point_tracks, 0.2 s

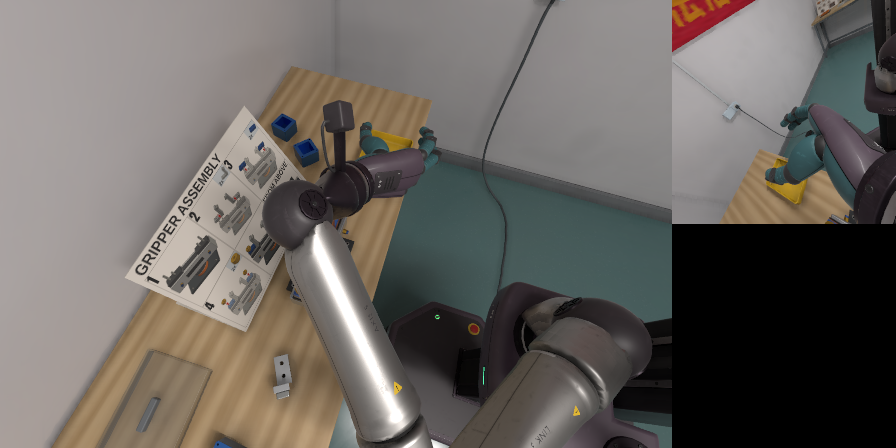R 93 -141 482, 10 -67 73, 99 16 1, 74, tips 15 2 124, 24 89 125, 6 93 125, -10 40 66, -21 39 59. Camera 764, 0 -45 -89
0: (398.8, 175.6, 0.393)
1: (365.1, 127.5, 0.481)
2: (424.7, 137.6, 0.482)
3: (0.015, 0.002, 0.124)
4: (0.024, 0.089, 0.125)
5: (0.006, 0.093, 0.125)
6: (-0.010, 0.040, 0.066)
7: (-0.021, 0.039, 0.059)

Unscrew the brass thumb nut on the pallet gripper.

0: (402.5, 187.6, 0.415)
1: (363.1, 147.2, 0.504)
2: (407.1, 137.7, 0.499)
3: (0.015, 0.015, 0.124)
4: (0.024, 0.077, 0.125)
5: (0.006, 0.081, 0.125)
6: (-0.010, 0.041, 0.066)
